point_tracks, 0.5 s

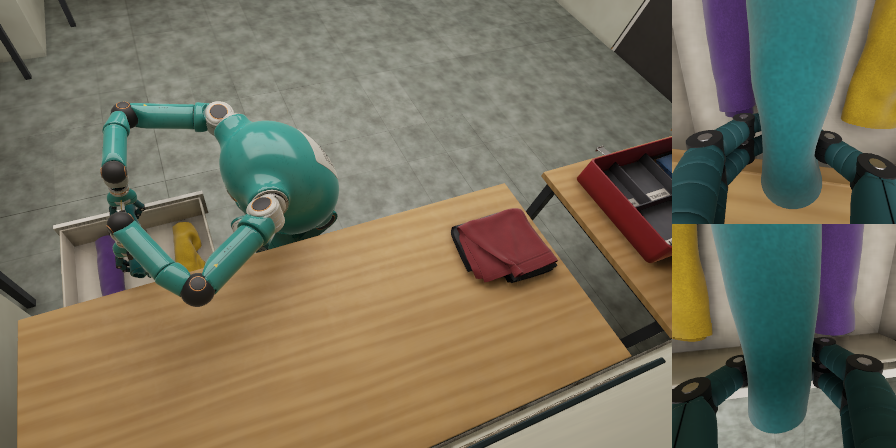R -735 -25 1516, -20 58 79, -91 19 -36, 24, tips 0 -26 146, 12 16 147, -12 15 147. L -663 136 1418, -19 58 79, 92 -18 36, 24, tips 0 25 146, 12 -15 147, -12 -16 147. Base. Camera 2130, 8 -55 -83
0: (120.4, 194.6, 1.421)
1: (134.0, 214.9, 1.524)
2: (120.4, 217.1, 1.508)
3: (0.000, -0.026, 0.146)
4: (0.012, 0.016, 0.147)
5: (-0.012, 0.015, 0.147)
10: (127.5, 244.6, 1.322)
11: (141.6, 262.5, 1.426)
12: (127.2, 265.5, 1.410)
13: (0.000, 0.025, 0.146)
14: (0.012, -0.015, 0.147)
15: (-0.012, -0.016, 0.147)
base: (0.000, 0.000, 0.000)

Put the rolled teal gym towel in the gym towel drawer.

0: (123.2, 204.1, 1.459)
1: (137.4, 222.9, 1.562)
2: (125.3, 225.3, 1.549)
3: (0.000, -0.024, 0.145)
4: (0.012, 0.014, 0.146)
5: (-0.012, 0.014, 0.146)
10: (130.0, 253.3, 1.360)
11: (144.7, 269.8, 1.464)
12: (131.9, 272.7, 1.451)
13: (0.000, 0.023, 0.145)
14: (0.012, -0.013, 0.146)
15: (-0.012, -0.014, 0.146)
